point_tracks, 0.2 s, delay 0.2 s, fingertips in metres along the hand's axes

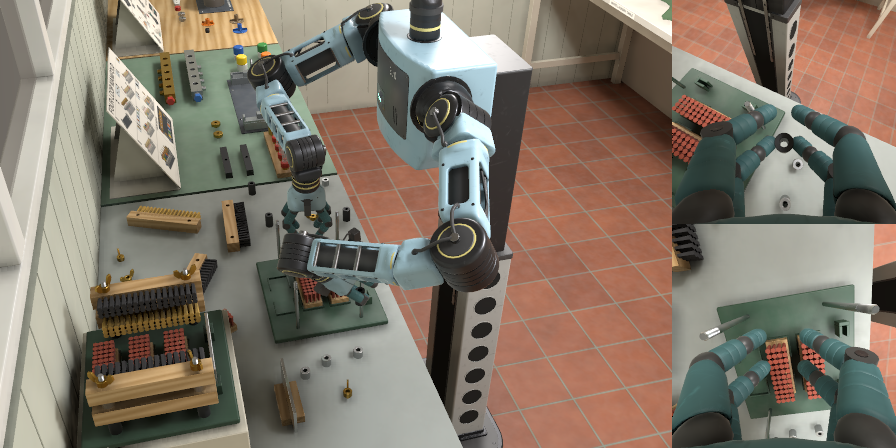R -65 12 1650, -1 71 70, 100 -5 7, 31, tips 19 -24 131, 19 23 131, -19 22 131, -19 -23 131. L 55 122 1461, 55 30 78, 64 45 -62, 13, tips 19 15 131, 19 -15 131, -19 -15 132, -19 16 131. Base. Camera 1115, -1 -81 -59
0: (305.1, 188.7, 1.565)
1: (295.1, 228.8, 1.648)
2: (317.5, 227.6, 1.651)
3 thumb: (0.019, -0.024, 0.131)
4 index: (0.019, 0.023, 0.131)
5 middle: (-0.019, 0.022, 0.131)
6 ring: (-0.019, -0.023, 0.131)
10: (329.1, 268.9, 1.367)
11: (367.8, 288.1, 1.451)
12: (356.9, 279.8, 1.471)
13 thumb: (0.019, 0.015, 0.131)
14 index: (0.019, -0.015, 0.131)
15 middle: (-0.019, -0.015, 0.132)
16 ring: (-0.019, 0.016, 0.131)
base: (0.000, 0.000, 0.000)

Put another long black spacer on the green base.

0: (291.9, 158.3, 1.646)
1: (285.5, 189.1, 1.749)
2: (308.1, 190.3, 1.744)
3 thumb: (0.019, -0.026, 0.131)
4 index: (0.019, 0.025, 0.132)
5 middle: (-0.019, 0.025, 0.131)
6 ring: (-0.019, -0.025, 0.131)
10: (317.6, 229.8, 1.390)
11: (360.0, 255.9, 1.461)
12: (351.8, 247.0, 1.484)
13 thumb: (0.019, 0.014, 0.131)
15 middle: (-0.019, -0.009, 0.129)
16 ring: (-0.019, 0.009, 0.129)
